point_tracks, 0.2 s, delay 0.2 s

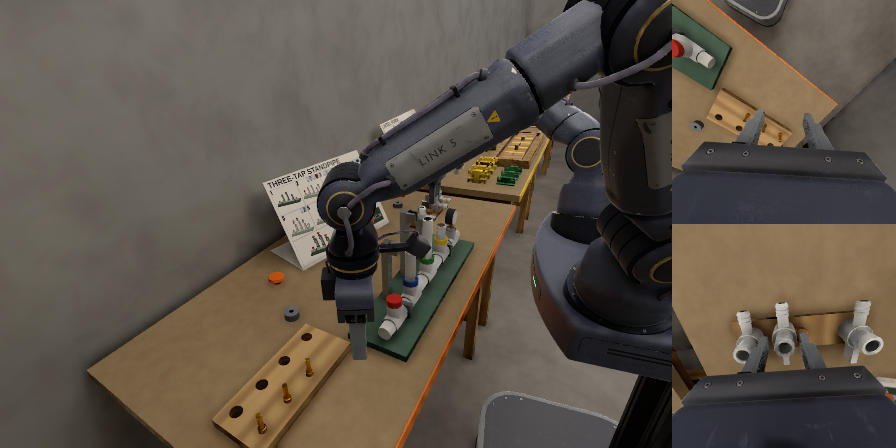R 382 -100 1373, 9 89 44, -55 42 -72, 44. L 34 164 529, 9 89 45, -4 46 -89, 55. Base. Camera 628, -9 -89 -45
0: (434.9, 167.3, 1.320)
1: (436.6, 194.1, 1.397)
2: (430.8, 200.2, 1.350)
10: (352.8, 266.1, 0.475)
11: (358.4, 353.0, 0.496)
12: (357.7, 315.8, 0.563)
base: (0.000, 0.000, 0.000)

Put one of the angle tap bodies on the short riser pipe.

0: (435.0, 167.4, 1.319)
1: (435.3, 195.5, 1.386)
2: (432.0, 198.9, 1.360)
10: (352.8, 266.1, 0.475)
11: (358.4, 353.0, 0.496)
12: (357.6, 315.7, 0.563)
